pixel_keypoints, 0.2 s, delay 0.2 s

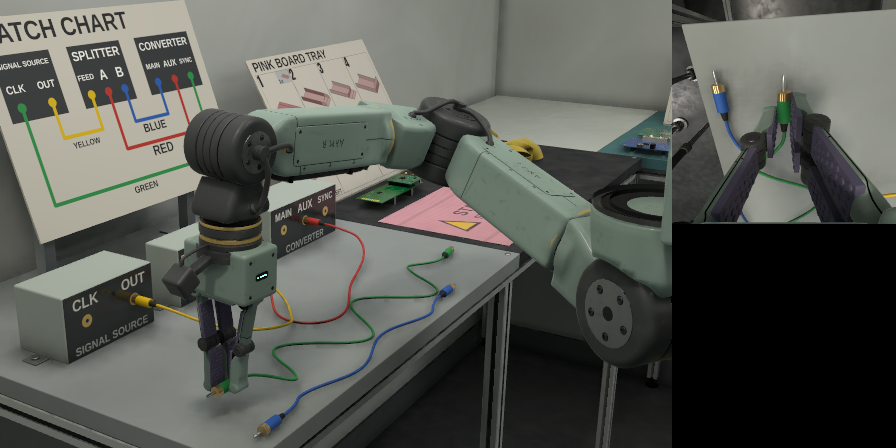R -112 158 962, -4 95 31, -81 -21 55, 11. Camera 489, 0 -95 -31

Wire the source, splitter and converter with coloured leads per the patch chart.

R406529496391689502380675498
